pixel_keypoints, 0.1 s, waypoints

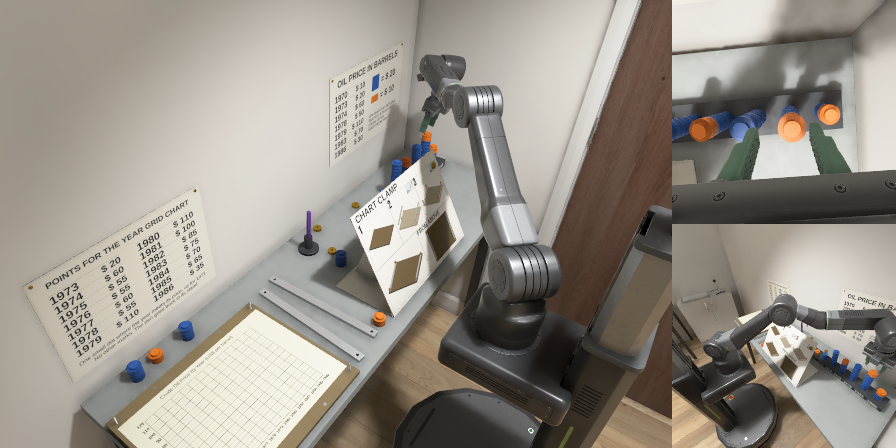R 315 -338 1735, -20 66 72, 60 -50 62, 50. Base. Camera 1011, 1 -78 -62

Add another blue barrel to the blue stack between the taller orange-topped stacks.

R590313469575367469587355469 B500500500
